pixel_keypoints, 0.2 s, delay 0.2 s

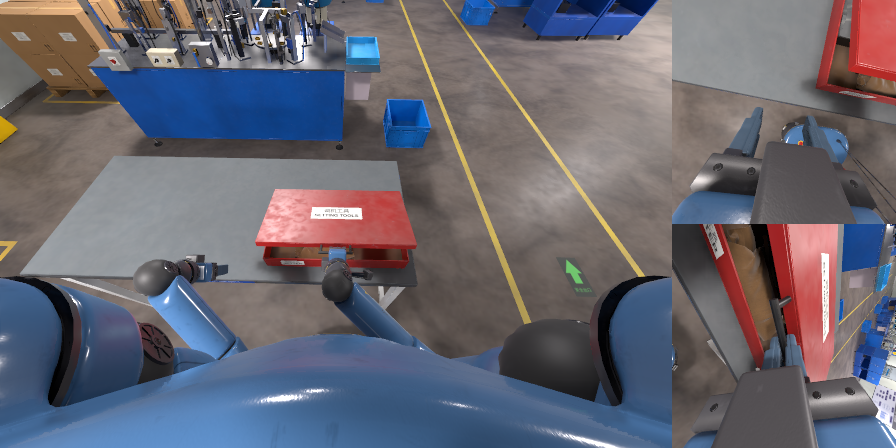R 4 98 755, 1 -22 97, 1 -97 -22, 10. L -380 141 696, 0 12 99, 100 0 0, 59. Base. Head 0 58. Camera 1671, 0 -53 -85

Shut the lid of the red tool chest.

R500576554501557544501549548 L354571501390566501365566500 B500500500
